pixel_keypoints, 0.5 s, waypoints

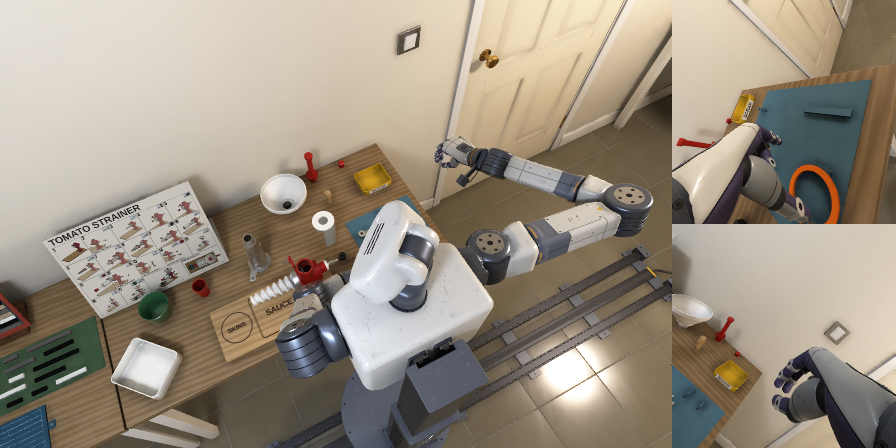R 335 -197 1418, -16 22 96, -59 -80 8, 8, tips 15 35 125, 23 59 125, 6 59 125, -10 40 66, -22 39 60. L 220 106 1574, -15 51 85, -16 83 -53, 67, tips 17 10 124, 15 -101 125, 7 -44 74, -10 -40 66, -22 -39 60. Base. Camera 2270, -7 -50 -86

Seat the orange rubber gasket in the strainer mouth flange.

R621384500608413500601398500i501500500m500500500r500500499l500500500 L562520492558564492561527494t499501499i500498499m500500500r500500500l500500500 B500500500
